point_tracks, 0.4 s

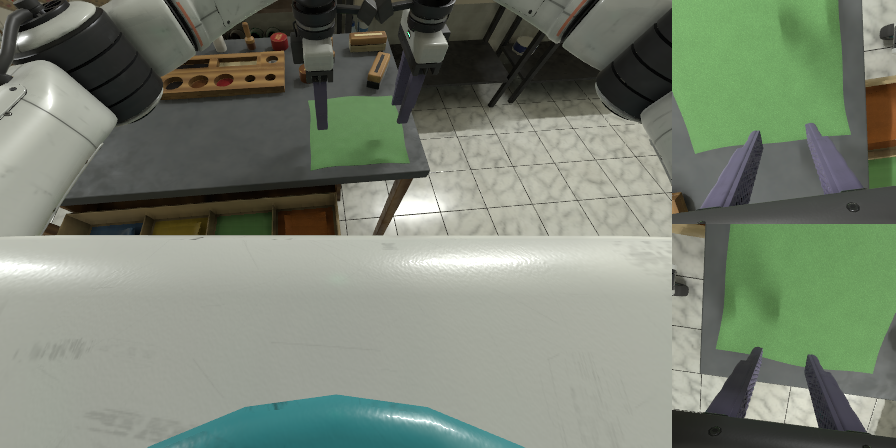R 153 -275 535, 0 41 91, -10 -91 41, 51. L -34 -258 527, 0 40 91, 9 91 -40, 52. Base. Head 0 66. Camera 1253, 0 -41 -91
0: (415.7, 52.0, 0.425)
1: (402.6, 118.3, 0.520)
2: (396.2, 97.4, 0.549)
10: (316.9, 58.5, 0.417)
11: (321.5, 124.7, 0.512)
12: (319.5, 102.7, 0.541)
base: (0.000, 0.000, 0.000)
head: (0.001, 1.150)

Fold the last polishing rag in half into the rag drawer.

0: (414.6, 53.9, 0.431)
1: (401.7, 119.2, 0.525)
2: (395.4, 98.4, 0.555)
10: (317.1, 60.3, 0.422)
11: (321.6, 125.6, 0.518)
12: (319.6, 103.6, 0.547)
